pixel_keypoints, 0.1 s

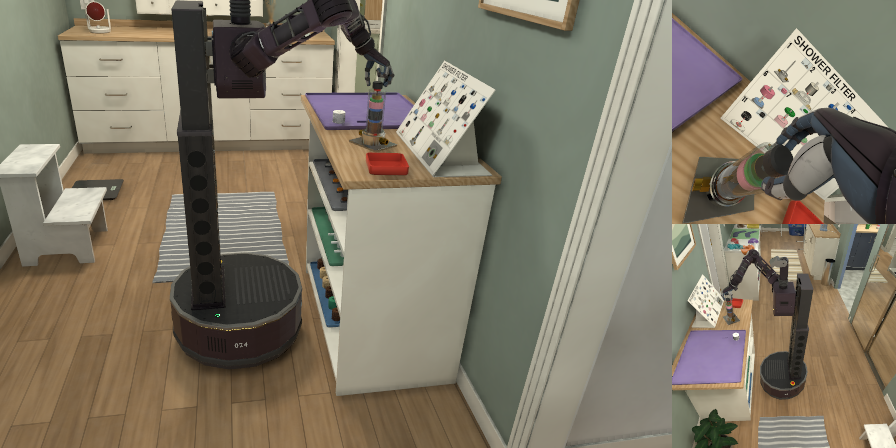R 136 -466 1746, -5 88 47, 99 -3 16, 42, tips 13 12 104, 20 66 106, 5 67 105, -8 34 55, -18 33 49. Base. Camera 1463, 5 -88 -46

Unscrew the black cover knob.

R543232501530286510551291491t500500500i500500500m500500500r500500499l500500500 B500500500
